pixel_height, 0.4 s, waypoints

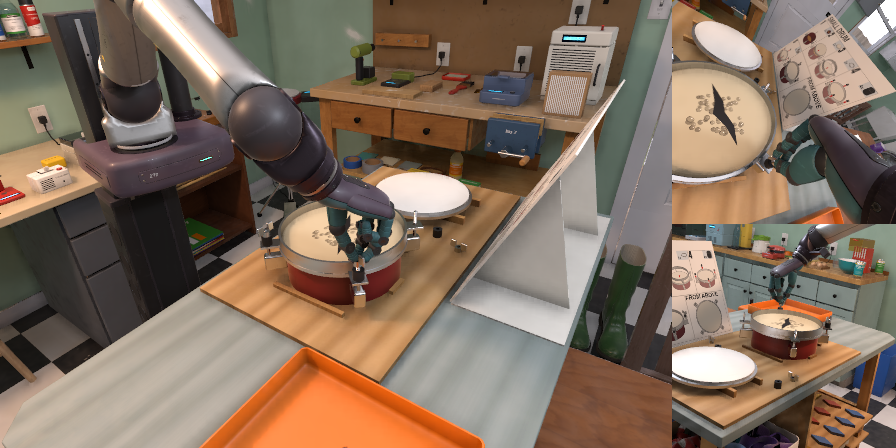R 16 343 512, 0 100 0, 91 0 42, 0, tips 15 38 124, 23 50 125, 7 53 125, -10 40 60, -21 40 54. Base. Camera 469, -2 50 87, 100 5 0

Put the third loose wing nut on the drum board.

R358240145t501508498i499495498m500496498r500501497l500501498 B500500500
